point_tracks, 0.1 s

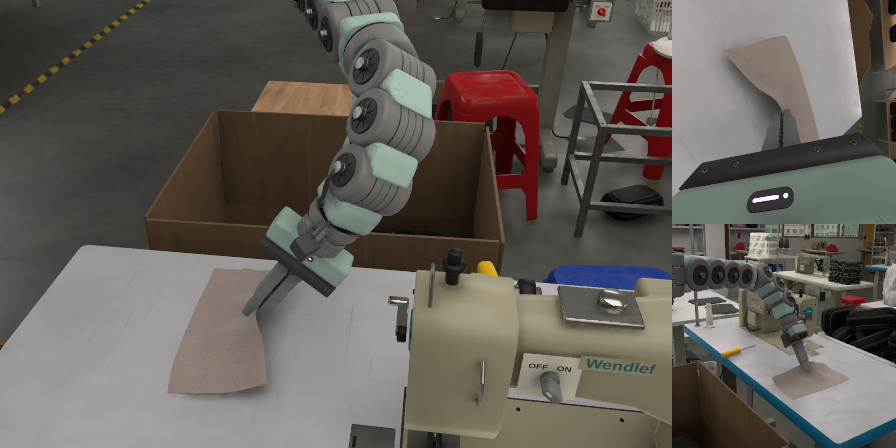R -108 113 919, -59 65 48, -79 -60 -15, 3. Base. Camera 641, 0 -83 -55
0: (305.7, 250.4, 0.862)
1: (262.0, 311.7, 0.921)
2: (248.5, 302.0, 0.918)
base: (0.000, 0.000, 0.000)

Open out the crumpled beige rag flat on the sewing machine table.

0: (318.8, 261.5, 0.869)
1: (269.7, 319.9, 0.925)
2: (255.2, 308.1, 0.921)
